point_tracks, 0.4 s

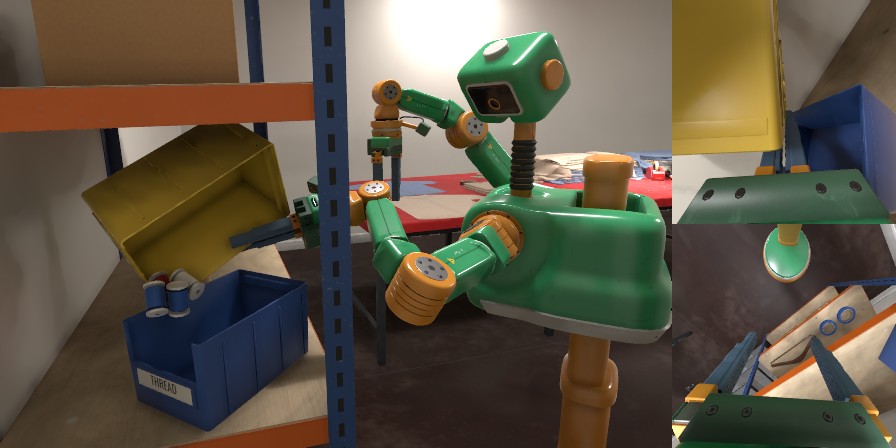R 115 -55 1015, 4 97 24, -51 22 -83, 80. L -150 30 706, -94 29 -16, 7 63 77, 3. Camera 390, -3 -97 -24
0: (386.0, 143.6, 0.987)
1: (395.5, 194.3, 1.057)
2: (376.9, 202.3, 0.974)
10: (311.6, 220.0, 0.725)
11: (239.6, 246.9, 0.715)
12: (236.2, 238.1, 0.698)

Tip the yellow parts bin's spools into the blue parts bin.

0: (386.3, 143.6, 0.987)
1: (395.8, 194.2, 1.057)
2: (377.2, 202.3, 0.974)
10: (312.0, 225.5, 0.719)
11: (237.9, 249.8, 0.703)
12: (236.0, 243.3, 0.686)
